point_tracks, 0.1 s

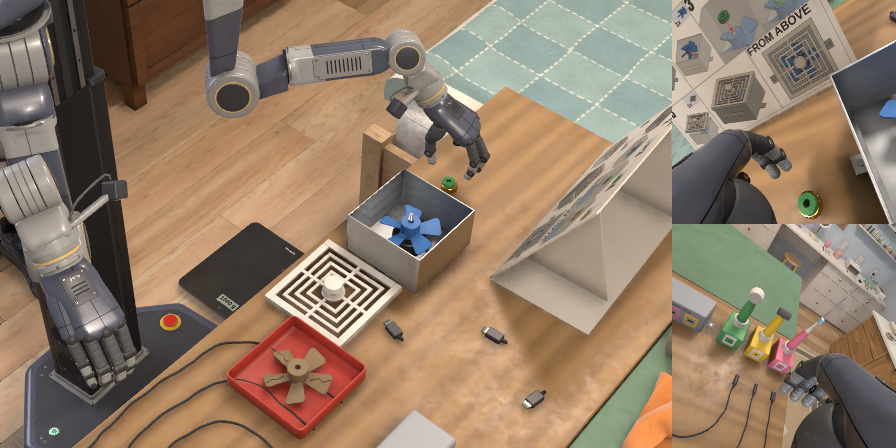R -292 160 1431, -2 68 73, 61 59 -53, 62, tips 14 8 125, 21 85 125, 4 86 125, -12 86 122, -28 88 109. L 210 -108 2031, -3 68 73, -91 -31 26, 56, tips 15 -11 124, 24 -82 125, 6 -83 125, -10 -40 66, -21 -39 59. Base. Camera 1465, 2 -68 -73
0: (93.4, 287.9, 1.343)
1: (90.3, 327.7, 1.453)
2: (122.7, 369.2, 1.409)
3: (0.014, 0.008, 0.125)
4: (0.021, 0.085, 0.125)
5: (0.004, 0.086, 0.125)
6: (-0.012, 0.086, 0.122)
7: (-0.028, 0.088, 0.109)
10: (457.7, 113.6, 1.943)
11: (430.9, 157.2, 2.041)
12: (470.6, 169.8, 2.021)
13: (0.015, -0.011, 0.124)
14: (0.024, -0.082, 0.125)
15: (0.006, -0.083, 0.125)
16: (-0.010, -0.040, 0.066)
17: (-0.021, -0.039, 0.059)
base: (0.000, 0.000, 0.000)

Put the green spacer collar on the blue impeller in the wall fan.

0: (93.9, 288.0, 1.344)
1: (90.7, 327.7, 1.453)
2: (123.2, 369.3, 1.409)
3: (0.015, 0.008, 0.125)
4: (0.021, 0.086, 0.125)
10: (456.9, 119.3, 1.952)
11: (432.7, 163.2, 2.048)
12: (467.5, 174.2, 2.031)
13: (0.015, -0.016, 0.124)
14: (0.024, -0.078, 0.125)
15: (0.006, -0.076, 0.125)
